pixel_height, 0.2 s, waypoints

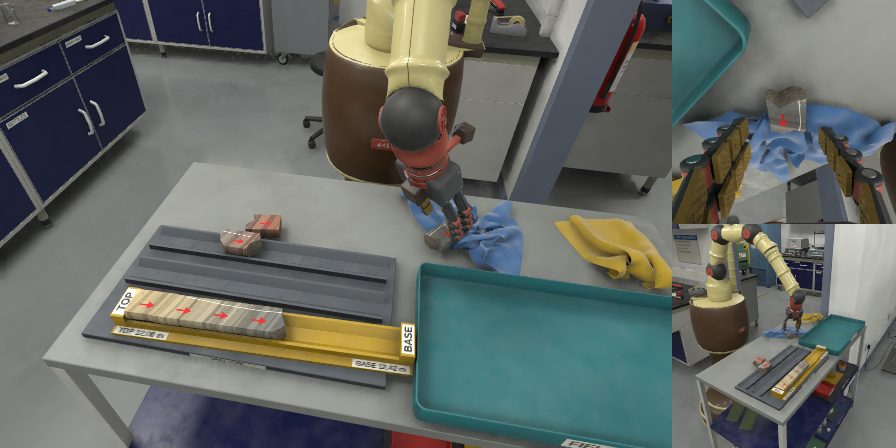R 211 495 572, 38 87 31, -63 0 78, 69. Base. Camera 583, 2 67 74, 100 -3 0

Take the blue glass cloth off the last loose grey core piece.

R437225074512497485495 B500500500
